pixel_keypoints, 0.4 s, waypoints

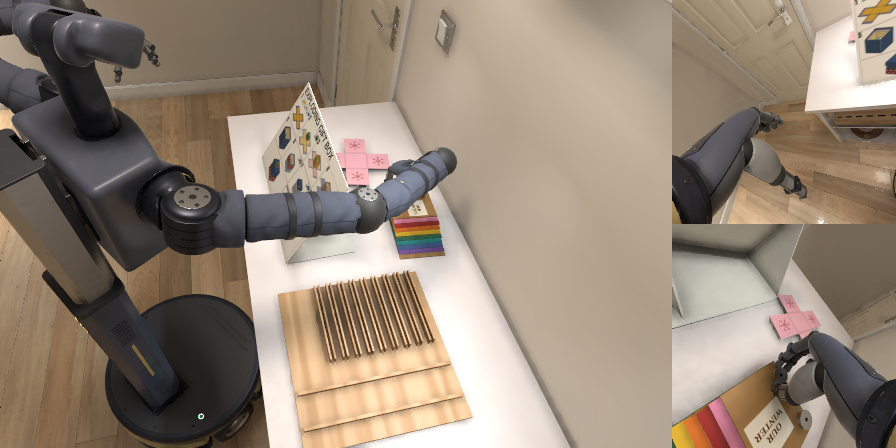R 174 -92 1300, -6 62 78, -61 -64 46, 21, tips 15 26 125, 24 61 126, 6 62 126, -10 40 66, -21 39 59. L -545 -423 1222, -6 63 78, -66 56 -50, 96, tips 15 12 123, 21 -106 124, 4 -106 125, -13 -107 122, -28 -104 102. Base. Camera 1002, 6 -63 -78

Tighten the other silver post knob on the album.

R566407500561456503556448497t501511498i499496498m500496498r500500497l501500498 L288206499 B500500500
